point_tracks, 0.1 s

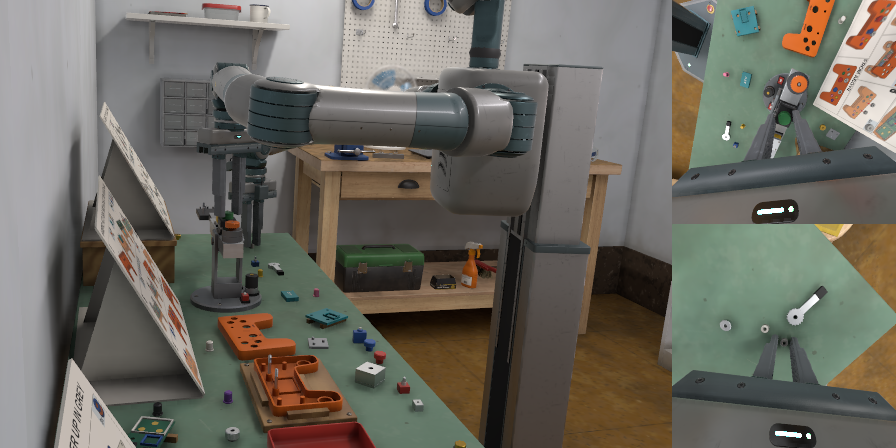R -227 48 1903, -6 97 22, 68 -12 72, 23. L -221 -30 1453, -5 97 22, -68 12 -72, 33. Base. Camera 503, 6 -97 -22
0: (251.7, 197.2, 1.877)
1: (244.3, 242.1, 1.888)
2: (256.5, 239.9, 1.918)
10: (228.6, 150.2, 1.426)
11: (217.0, 209.9, 1.434)
12: (237.4, 207.2, 1.472)
base: (0.000, 0.000, 0.000)

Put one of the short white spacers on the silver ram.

0: (251.8, 197.2, 1.876)
1: (247.6, 241.6, 1.896)
2: (253.3, 240.5, 1.910)
10: (228.6, 150.3, 1.426)
11: (217.0, 210.0, 1.434)
12: (237.3, 207.2, 1.472)
